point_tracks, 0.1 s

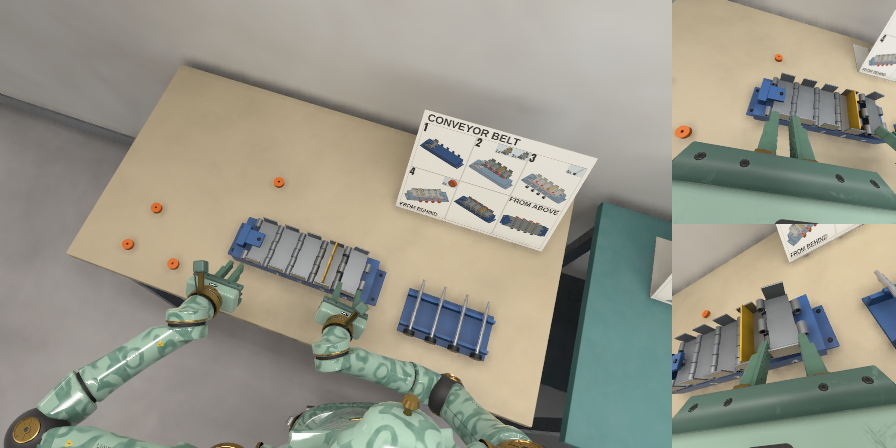R 29 168 1148, 18 -50 85, 91 41 5, 39. L -237 103 1084, 26 -43 86, 94 31 -13, 15. Base. Camera 1219, 0 -38 -93
0: (338.5, 323.9, 1.046)
1: (336.0, 286.0, 1.147)
2: (357.7, 295.7, 1.150)
10: (208.2, 296.5, 0.980)
11: (240.4, 269.6, 1.081)
12: (226.6, 264.8, 1.086)
base: (0.000, 0.000, 0.000)

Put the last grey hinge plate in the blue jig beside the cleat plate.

0: (338.9, 322.9, 1.051)
1: (338.2, 285.9, 1.151)
2: (356.1, 293.8, 1.154)
10: (208.3, 296.5, 0.980)
11: (240.5, 269.7, 1.081)
12: (226.7, 264.8, 1.086)
